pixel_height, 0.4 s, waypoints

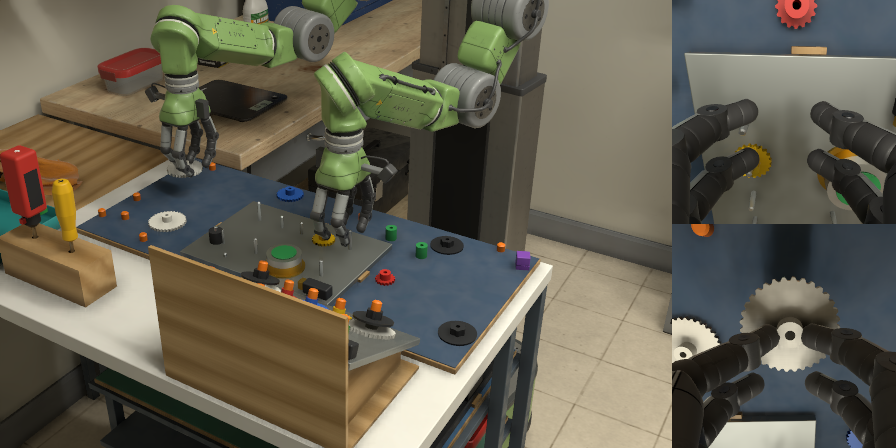R -280 707 1448, 0 100 0, 53 0 85, 13, tips 18 -10 146, 18 19 146, -18 22 147, -18 -22 147. L 8 712 1209, -1 100 1, -53 0 -85, 33, tips 18 24 146, 18 -25 147, -18 -25 146, -18 25 146. Base. Camera 793, 0 50 86, 100 1 0

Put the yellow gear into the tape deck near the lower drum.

R249180090500500500487t500505498i500492498m500500500r500499501 L404264082500500500499t500501500i500499500m500499500r500501500 B500500500
